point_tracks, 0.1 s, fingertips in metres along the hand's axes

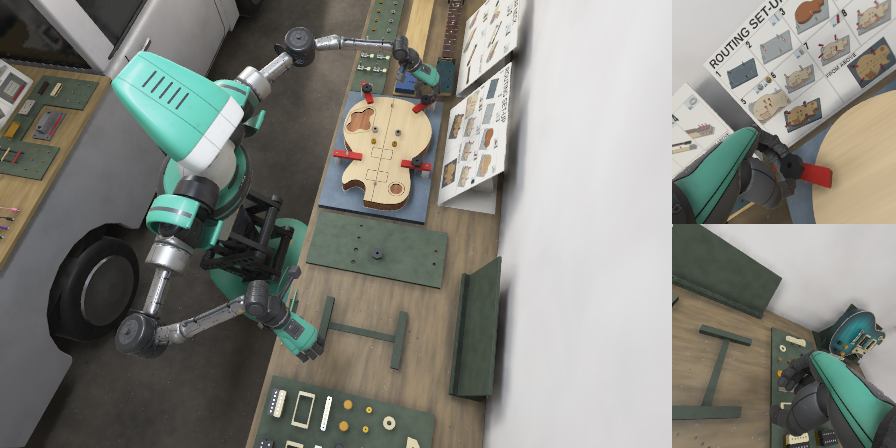R -68 291 1084, 8 42 90, 78 53 -32, 28, tips 15 25 124, 21 68 125, 4 69 125, -12 69 122, -27 71 109. L 325 -461 1539, 8 43 90, -97 -17 17, 19, tips 14 -31 124, 24 -70 127, 5 -60 124, -10 -43 56, -23 -41 51. Base. Camera 1303, -8 -43 -90
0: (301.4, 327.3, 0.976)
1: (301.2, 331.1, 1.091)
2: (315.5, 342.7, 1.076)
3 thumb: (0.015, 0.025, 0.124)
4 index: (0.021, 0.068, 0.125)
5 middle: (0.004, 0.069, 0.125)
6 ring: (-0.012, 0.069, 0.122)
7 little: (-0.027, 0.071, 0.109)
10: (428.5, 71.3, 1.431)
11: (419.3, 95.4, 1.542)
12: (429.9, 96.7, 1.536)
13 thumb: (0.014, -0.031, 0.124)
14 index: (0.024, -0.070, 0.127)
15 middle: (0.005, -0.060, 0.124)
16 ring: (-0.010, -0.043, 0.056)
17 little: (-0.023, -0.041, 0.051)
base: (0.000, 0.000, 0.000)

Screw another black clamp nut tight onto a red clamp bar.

0: (301.5, 328.4, 0.975)
1: (301.2, 331.9, 1.091)
2: (315.6, 343.6, 1.076)
3 thumb: (0.015, 0.025, 0.125)
6 ring: (-0.012, 0.070, 0.122)
7 little: (-0.028, 0.072, 0.109)
10: (428.4, 73.8, 1.431)
11: (421.5, 97.7, 1.541)
12: (426.8, 99.1, 1.536)
13 thumb: (0.017, -0.042, 0.121)
14 index: (0.023, -0.055, 0.124)
15 middle: (0.006, -0.057, 0.123)
17 little: (-0.022, -0.041, 0.051)
